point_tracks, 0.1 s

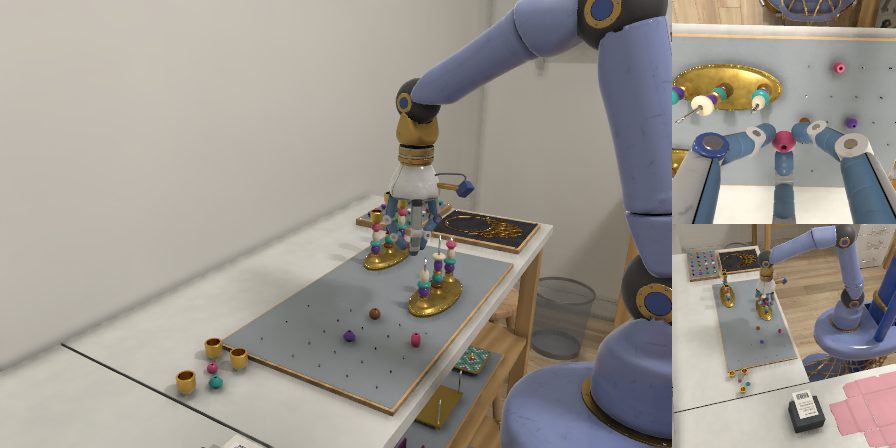R 136 36 968, 0 94 33, -88 16 -45, 17, tips 0 -17 147, 15 8 147, -14 8 146. Base. Camera 1330, 0 -94 -33
0: (414.1, 177.9, 0.928)
1: (419.5, 241.0, 0.977)
2: (402.5, 244.8, 0.960)
3: (0.000, -0.017, 0.147)
4: (0.015, 0.008, 0.147)
5: (-0.014, 0.008, 0.146)
base: (0.000, 0.000, 0.000)

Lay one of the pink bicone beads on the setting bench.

0: (396.9, 179.8, 0.904)
1: (399.8, 245.2, 0.949)
2: (389.4, 247.7, 0.938)
3: (0.000, -0.012, 0.144)
4: (0.007, 0.004, 0.143)
5: (-0.007, 0.004, 0.143)
